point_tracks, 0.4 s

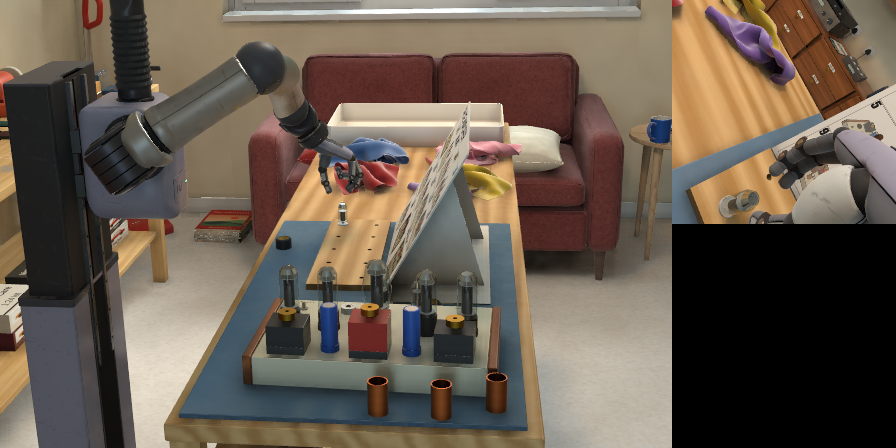R 7 -75 2186, 3 95 31, 97 -9 20, 30, tips 12 18 104, 20 60 105, 5 60 105, -8 34 55. Base. Camera 718, -3 -95 -31
0: (336.8, 129.4, 2.148)
1: (326.6, 187.4, 2.181)
2: (350.1, 185.3, 2.191)
3: (0.012, 0.018, 0.104)
4: (0.020, 0.060, 0.105)
5: (0.005, 0.060, 0.105)
6: (-0.008, 0.034, 0.055)
base: (0.000, 0.000, 0.000)

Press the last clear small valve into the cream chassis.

0: (339.5, 146.7, 2.158)
1: (328.1, 204.3, 2.190)
2: (353.9, 201.9, 2.201)
3: (0.013, 0.016, 0.104)
4: (0.020, 0.063, 0.105)
5: (0.005, 0.063, 0.105)
6: (-0.008, 0.034, 0.054)
